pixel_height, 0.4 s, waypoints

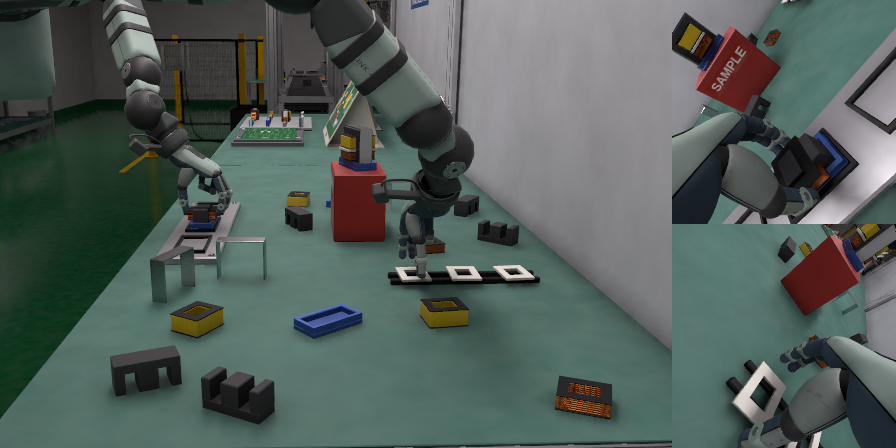R 116 310 954, 0 100 0, -12 0 99, 76, tips 13 -5 104, 20 84 105, 5 84 105, -8 34 55. L -238 298 1213, 0 100 -1, -100 0 -4, 44, tips 13 -10 104, 20 -67 105, 6 -67 105, -9 -36 47. Base. Camera 342, 0 26 97, 100 -1 0

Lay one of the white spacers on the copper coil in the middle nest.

R412267021500500500491t500506500i500495500m500495500r500500500 L203208043500500500485t500494500i500503500m500503500r500500501
